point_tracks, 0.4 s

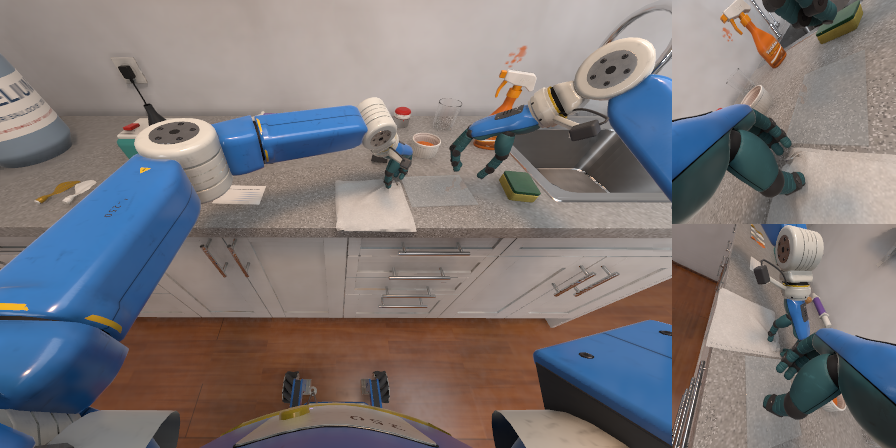R 296 -122 493, 0 66 76, -82 -44 38, 35, tips 15 22 124, 21 71 125, 4 72 125. L 163 -125 624, 4 62 78, -68 59 -43, 38, tips 15 -20 124, 21 -74 125, 4 -73 126. Base. Head 0 49. Camera 1325, 0 -66 -75
0: (499.5, 111.5, 0.403)
1: (482.4, 172.0, 0.483)
2: (456.5, 163.5, 0.504)
3: (0.015, 0.022, 0.124)
4: (0.021, 0.071, 0.125)
5: (0.004, 0.072, 0.125)
10: (401.9, 138.8, 0.530)
11: (387.5, 183.6, 0.611)
12: (399.4, 173.1, 0.636)
13: (0.015, -0.020, 0.124)
14: (0.021, -0.074, 0.125)
15: (0.004, -0.073, 0.126)
base: (0.000, 0.000, 0.000)
head: (-0.001, 0.850)

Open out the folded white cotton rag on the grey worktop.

0: (499.8, 111.5, 0.403)
1: (482.5, 172.0, 0.483)
2: (456.8, 163.6, 0.504)
4: (0.021, 0.072, 0.125)
5: (0.004, 0.071, 0.125)
10: (401.0, 142.7, 0.538)
11: (386.9, 186.4, 0.619)
12: (398.6, 176.0, 0.644)
13: (0.015, -0.021, 0.124)
